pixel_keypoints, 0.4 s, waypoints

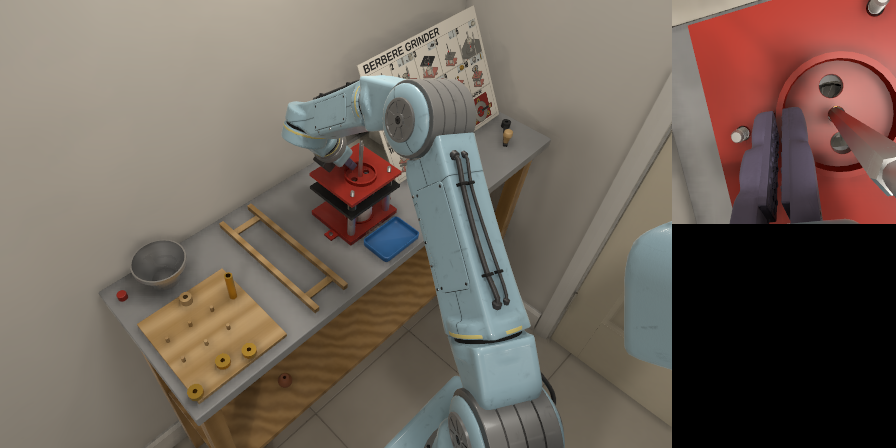R 29 -130 1140, 42 27 87, 65 57 -50, 4. Base. Camera 1705, 0 -67 -74

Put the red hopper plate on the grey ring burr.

R487376499506402503518416496 B500500500
